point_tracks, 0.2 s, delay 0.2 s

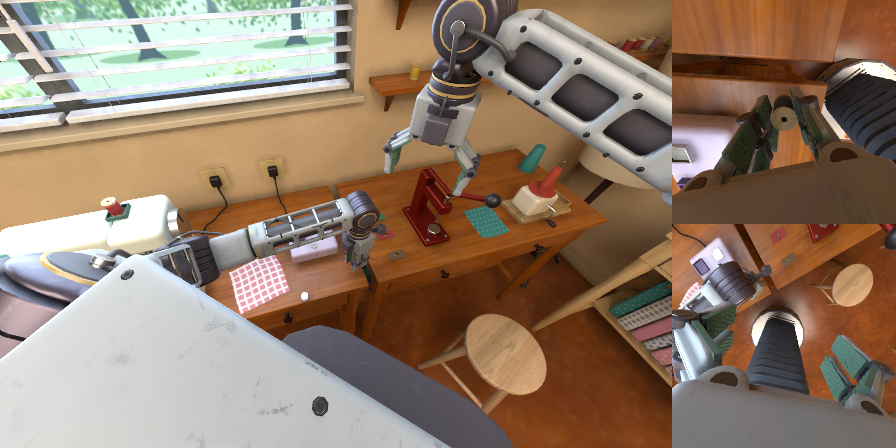R 161 -87 479, 0 65 76, 88 37 -31, 112. L 63 113 826, 0 64 77, 59 62 -52, 27. Camera 764, 0 -64 -76
0: (443.3, 111.9, 0.388)
1: (389.0, 164.7, 0.500)
2: (459.6, 187.0, 0.458)
10: (357.3, 235.9, 0.734)
11: (359.6, 264.0, 0.814)
12: (350.3, 253.9, 0.838)

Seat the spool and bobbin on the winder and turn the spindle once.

0: (443.4, 111.9, 0.387)
1: (389.0, 164.7, 0.500)
2: (459.7, 187.0, 0.458)
10: (353.9, 222.5, 0.700)
11: (355.7, 252.5, 0.782)
12: (347.9, 243.8, 0.802)
